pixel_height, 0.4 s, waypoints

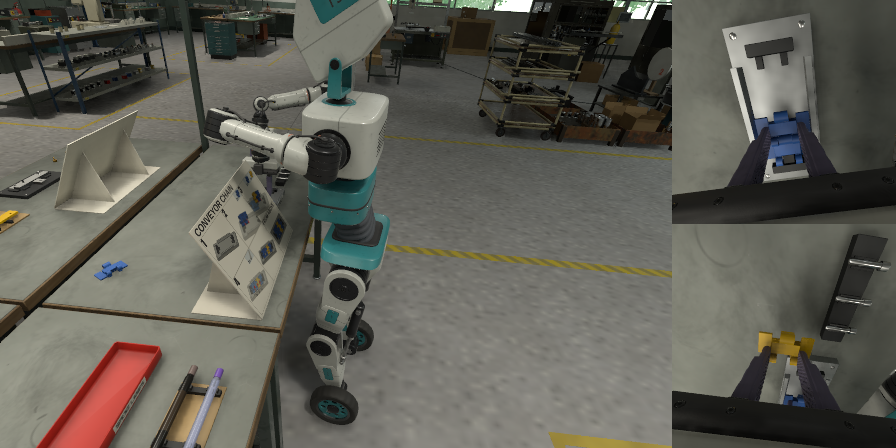R -301 652 1423, -3 94 -34, 100 0 -9, 42. L -252 697 1214, -1 100 -9, 99 0 -10, 42. Base. Camera 736, 3 55 84, 100 -5 0

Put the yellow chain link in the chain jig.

R258166084500500500488 L261200037500500500515 B500500500
